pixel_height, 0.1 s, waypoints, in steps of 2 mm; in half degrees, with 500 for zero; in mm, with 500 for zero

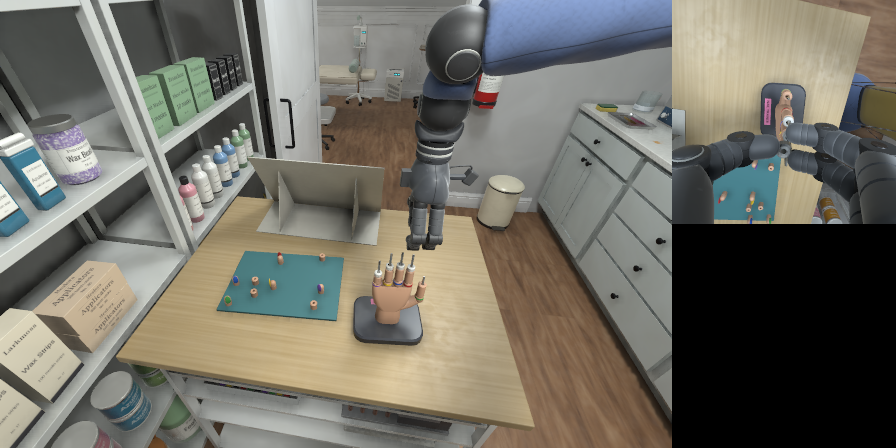R 164 417 485, -1 100 -5, -6 -5 -100, 6, tips 0 -16 158, 15 11 159, -15 15 160. Camera 1569, 0 61 79, 100 0 0

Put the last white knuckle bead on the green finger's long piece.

R431257556499500499494t500502499i500502500m500496498
